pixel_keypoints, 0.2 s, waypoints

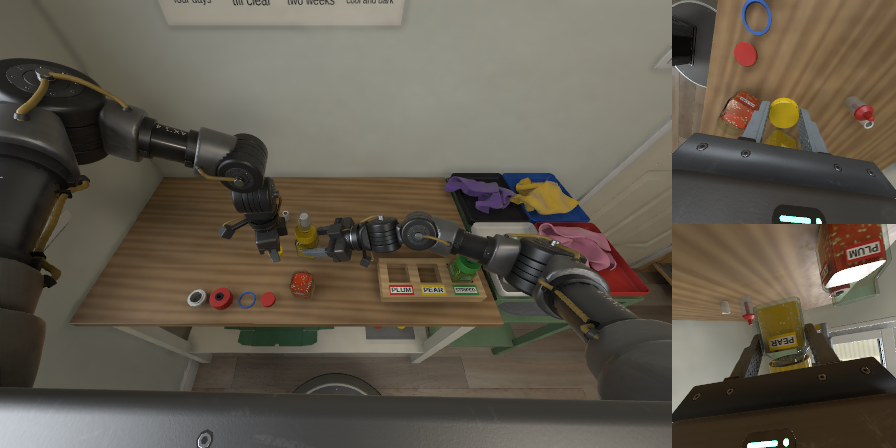R -68 50 676, -88 12 46, -21 77 -60, 58. L -163 71 658, 0 62 78, -21 -76 61, 39. Base. Camera 679, 0 -62 -79

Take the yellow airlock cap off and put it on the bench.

R514520499477512493472540505 L431519573439545558440566570 B500500500
